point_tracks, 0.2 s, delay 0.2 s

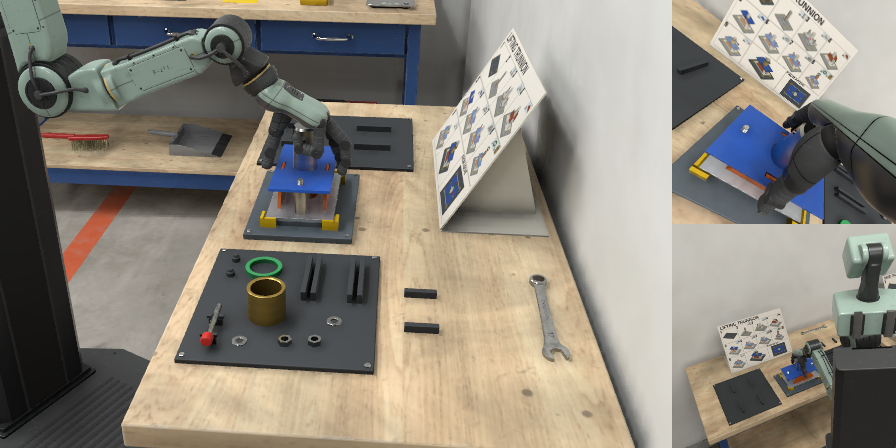R -58 -113 1412, 0 88 48, 100 4 -7, 115, tips 19 -13 147, 31 125 149, 8 126 150, -13 48 79. Base. Camera 1512, 1 -88 -47
0: (302.3, 99.0, 1.355)
1: (267.2, 160.2, 1.417)
2: (340.3, 162.7, 1.407)
3: (0.019, -0.013, 0.147)
4: (0.031, 0.125, 0.149)
5: (0.008, 0.126, 0.150)
6: (-0.013, 0.048, 0.079)
base: (0.000, 0.000, 0.000)

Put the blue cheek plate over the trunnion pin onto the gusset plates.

0: (303.8, 78.6, 1.339)
1: (268.3, 141.4, 1.401)
2: (342.3, 143.8, 1.391)
3: (0.019, -0.012, 0.148)
5: (0.008, 0.127, 0.150)
6: (-0.014, 0.049, 0.079)
